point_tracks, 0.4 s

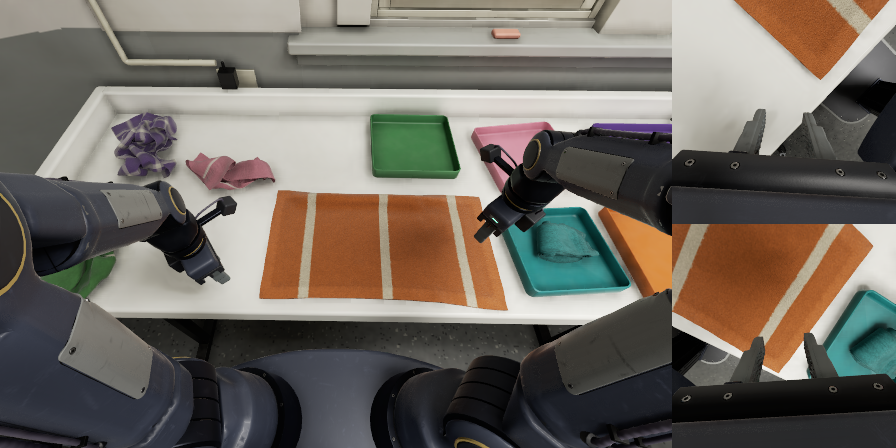R 306 10 629, 1 45 89, 81 -53 25, 44. L -235 88 631, 9 48 87, 56 70 -44, 40. Base. Head 0 56. Camera 680, 0 -56 -83
0: (520.1, 196.4, 0.521)
1: (478.2, 236.7, 0.620)
2: (500.1, 219.5, 0.637)
10: (187.3, 241.6, 0.526)
11: (223.3, 279.1, 0.617)
12: (211.2, 256.0, 0.644)
base: (0.000, 0.000, 0.000)
head: (0.001, 0.979)

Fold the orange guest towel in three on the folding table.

0: (464.8, 170.6, 0.559)
1: (433.6, 212.2, 0.658)
2: (458.0, 199.2, 0.671)
10: (191.6, 242.3, 0.527)
11: (228.8, 279.3, 0.618)
12: (211.9, 258.2, 0.644)
head: (0.000, 0.979)
